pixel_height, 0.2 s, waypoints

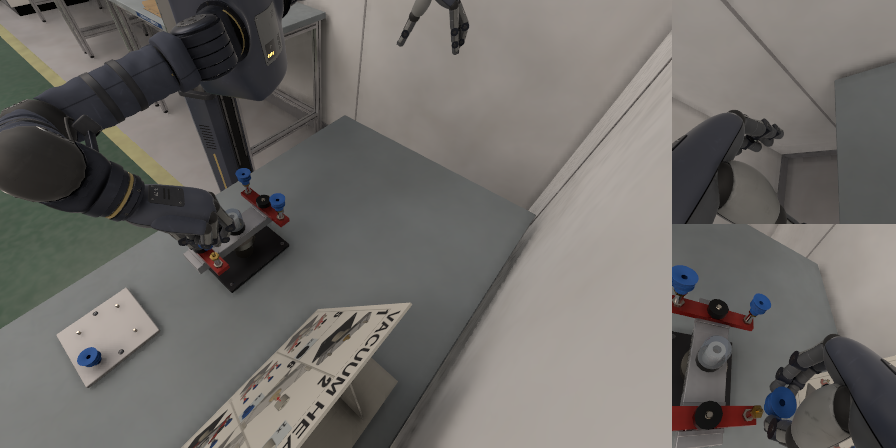R -197 406 286, 0 100 0, 94 0 35, 20, tips 15 27 124, 24 62 125, 6 62 125, -10 44 56, -22 42 51. L 209 275 717, 0 100 0, -97 0 23, 96, tips 15 12 123, 21 -106 124, 4 -106 125, -13 -107 122, -28 -104 102. Base. Camera 587, 2 78 62, 100 -3 0

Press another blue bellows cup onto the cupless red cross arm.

R205238180500500500486t503520494i498488496m500493497r500500500l501499500 L428043313 B500500500
